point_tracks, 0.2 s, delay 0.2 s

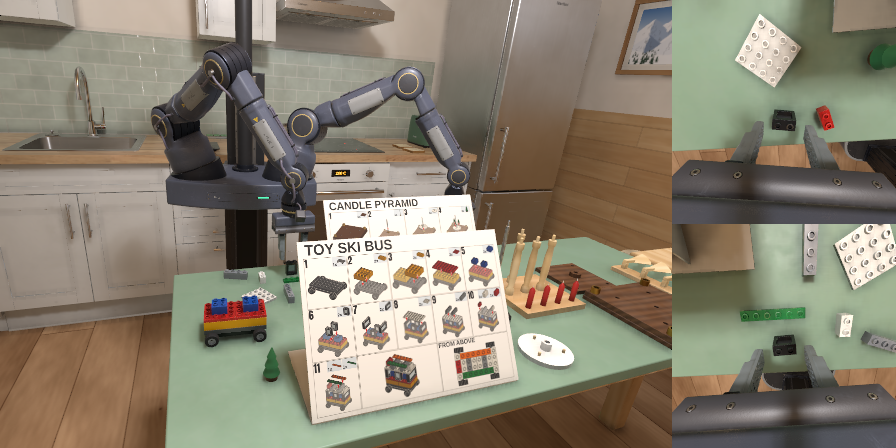R -124 85 1130, -7 94 34, -93 7 -37, 49. L 366 55 1313, -6 94 35, -98 1 -19, 49. Base. Camera 1298, 6 -94 -34
0: (292.7, 213.0, 1.089)
1: (303.1, 251.9, 1.143)
2: (279.4, 254.3, 1.117)
10: (452.2, 204.9, 1.271)
11: (436.4, 239.7, 1.306)
12: (456.0, 239.4, 1.319)
base: (0.000, 0.000, 0.000)

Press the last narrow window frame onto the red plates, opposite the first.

0: (291.7, 223.1, 1.099)
1: (302.1, 261.2, 1.153)
2: (278.6, 263.8, 1.127)
10: (451.4, 213.4, 1.278)
11: (435.9, 247.9, 1.312)
12: (455.3, 247.5, 1.325)
